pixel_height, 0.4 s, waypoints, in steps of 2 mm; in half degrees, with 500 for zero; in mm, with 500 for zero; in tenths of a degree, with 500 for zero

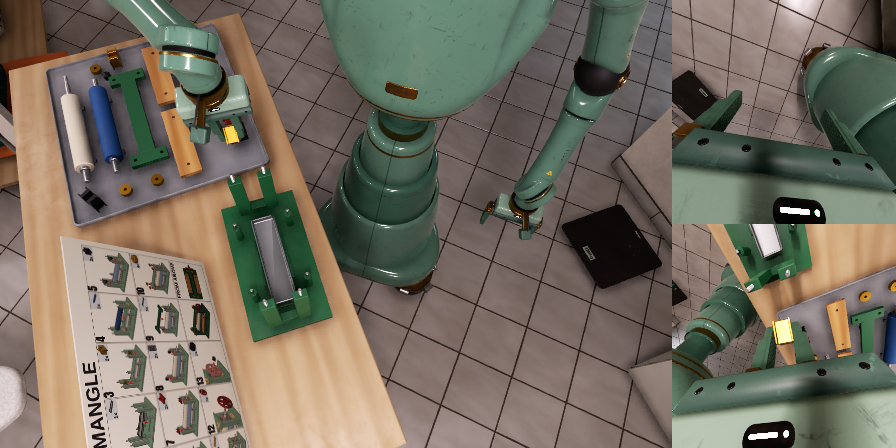R -186 685 496, 6 99 9, -98 8 -20, 23. L 470 1144 519, 0 100 -1, -94 0 33, 110. Base. Camera 1765, 1 91 42, 100 -1 0

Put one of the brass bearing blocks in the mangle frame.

R244169561495418541478 L504225311 B500500500
